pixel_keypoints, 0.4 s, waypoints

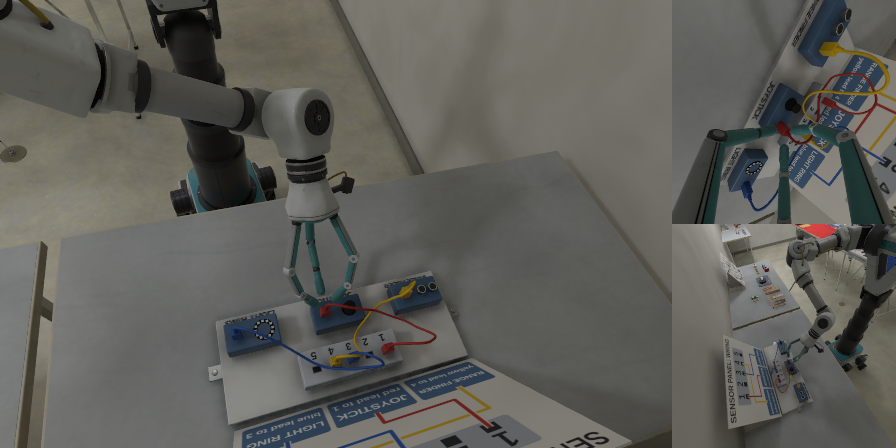R -21 119 656, 10 92 37, 26 33 -91, 26, tips 0 -19 199, 16 10 199, -17 10 199. Camera 1503, 9 -53 -84

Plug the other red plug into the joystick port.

R471407457476504476484526454t500493500i506504500m494504500
